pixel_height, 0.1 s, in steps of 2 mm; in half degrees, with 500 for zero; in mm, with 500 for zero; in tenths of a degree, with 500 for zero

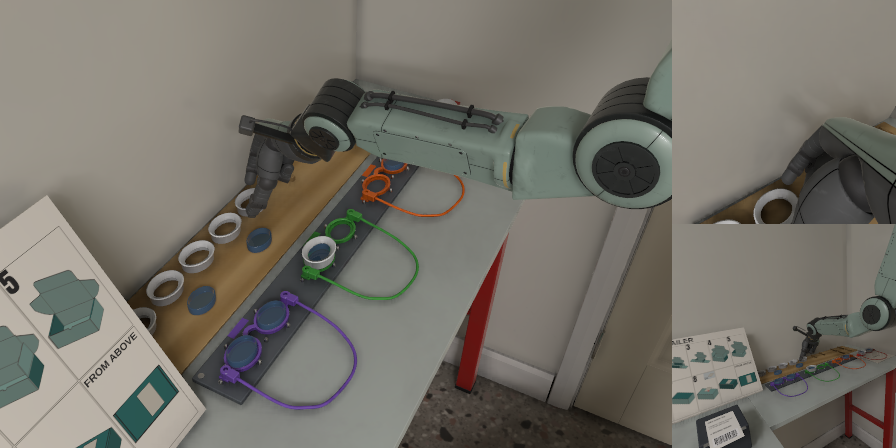R -128 642 806, -42 91 -6, -14 0 99, 36, tips 20 18 149, 19 94 150, 8 52 89, -13 49 80. Base. Camera 1428, 0 66 75, 100 0 0

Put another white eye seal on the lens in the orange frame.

R252192390500500500499t500500500i500500500m500500500r500500500 B500500500
